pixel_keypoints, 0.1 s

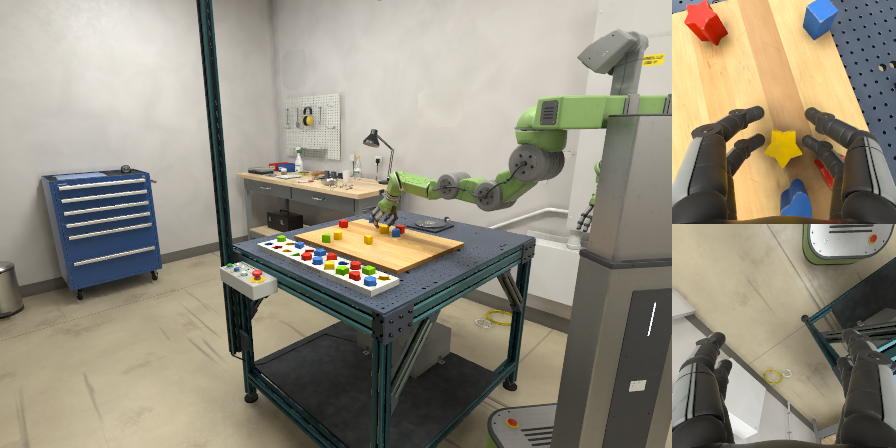R 1106 13 1609, 1 97 25, -99 4 -11, 126, tips 18 -74 147, 18 74 147, -18 74 147, -18 -74 147. L 217 -6 1807, -20 72 66, 91 -11 40, 44, tips 18 30 146, 18 -30 146, -18 -31 146, -18 30 146. Base. Camera 523, -1 -97 -25

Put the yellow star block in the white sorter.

R764461500775502500743504500 L552469501548497499540499503t500490500i500510500m500510500r500490500 B500500500
